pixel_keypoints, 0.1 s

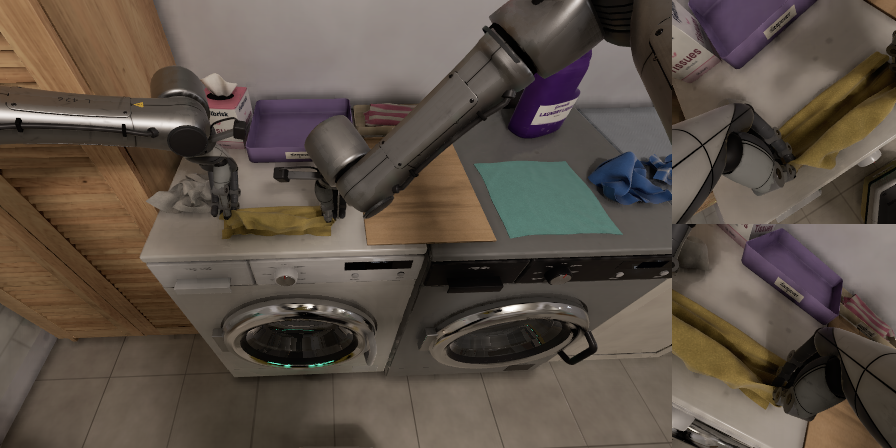R -14 -17 676, 0 77 64, 0 -64 77, 0, tips 18 48 132, 25 60 135, 6 59 134, -11 57 131. L -219 -25 655, 0 95 30, 0 30 -95, 0, tips 18 -46 133, 25 -60 136, 6 -58 134, -11 -54 132. Base. Head 0 49. Camera 548, 0 -66 -76

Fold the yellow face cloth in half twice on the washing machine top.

R490412502492494499492485499t501512495i498491497m500497499 L384393497388486496392482497t501484494i498512495m500503499r500500500 B500500500
